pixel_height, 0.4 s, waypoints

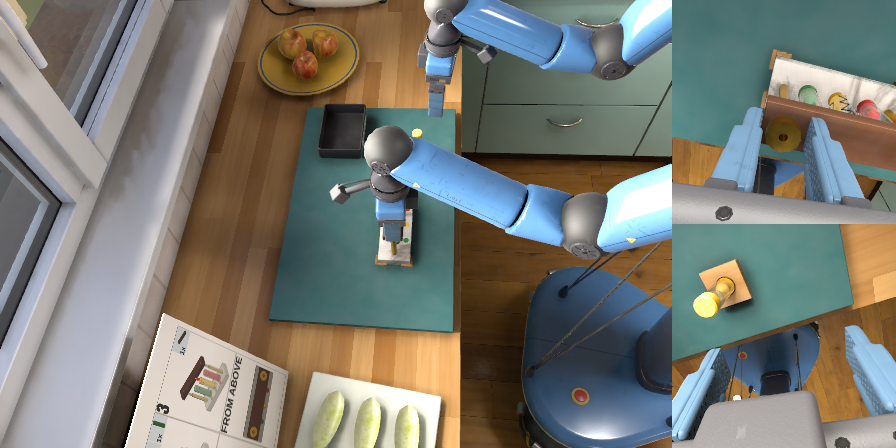R 118 904 865, 0 100 0, 26 0 97, 94. L 4 926 561, 0 100 0, 5 0 100, 35. Camera 1066, -9 85 52, 99 11 0

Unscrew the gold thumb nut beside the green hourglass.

R439092162 L392224140500502500465
